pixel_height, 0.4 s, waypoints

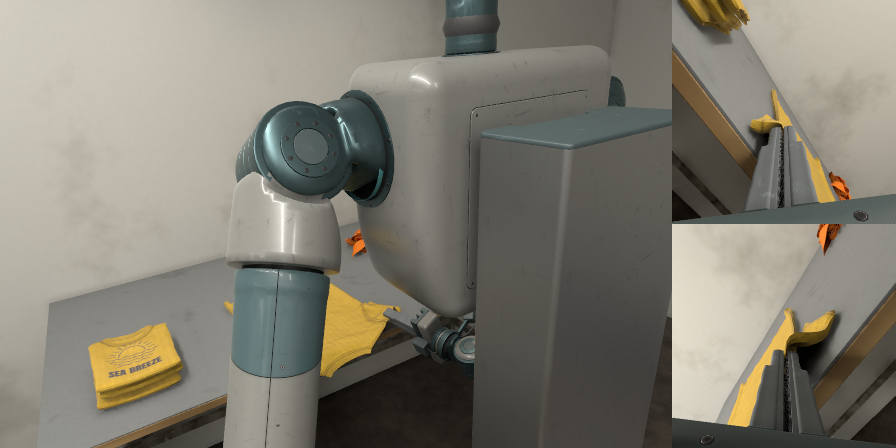R 90 633 1032, -60 4 80, 33 92 20, 3. L -227 635 845, -36 -2 93, 36 -93 11, 2. Base. Camera 665, -3 34 94, 100 8 0

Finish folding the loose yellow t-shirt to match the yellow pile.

R389318023484501510501 L257373021497500480498 B500500500
